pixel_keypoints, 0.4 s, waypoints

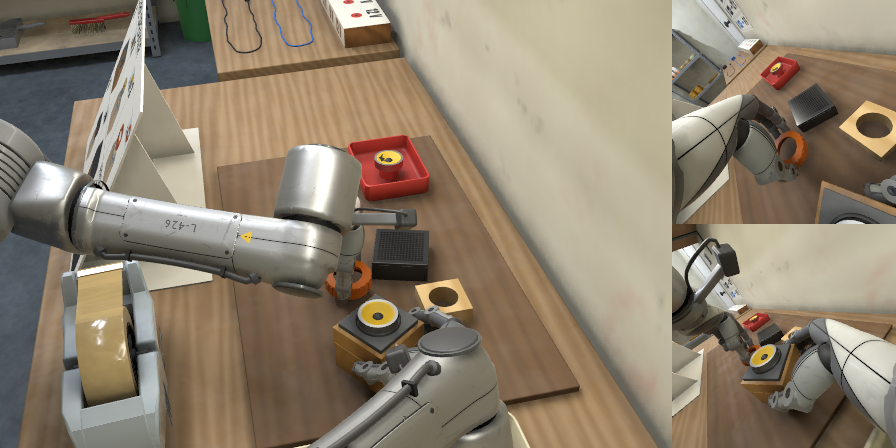R 58 135 840, -59 5 81, 71 -46 54, 66, tips 12 10 134, 25 91 136, 7 92 136, -11 92 132. L 14 60 945, 5 79 61, -4 61 -79, 50, tips 13 -17 134, 26 -84 135, 6 -83 135, -11 -43 68. Base. Camera 668, -5 -79 -61

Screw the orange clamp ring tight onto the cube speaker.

R628696502529708506571656497t503545489i498474496m500487499r500494500 L516414411510566425528522412t502470493i499516497m500516496r500499495 B500500500
